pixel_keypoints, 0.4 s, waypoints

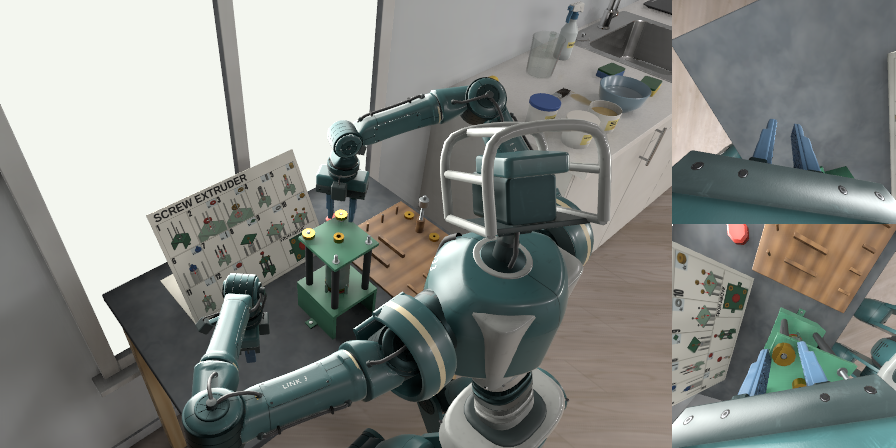R 12 -23 1258, -3 73 68, 97 18 -15, 38. L -185 277 1176, -3 73 69, -13 -68 72, 22. Base. Camera 1090, 2 -73 -68

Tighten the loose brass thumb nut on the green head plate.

R506423500494491487514477514 L410638500 B500500500
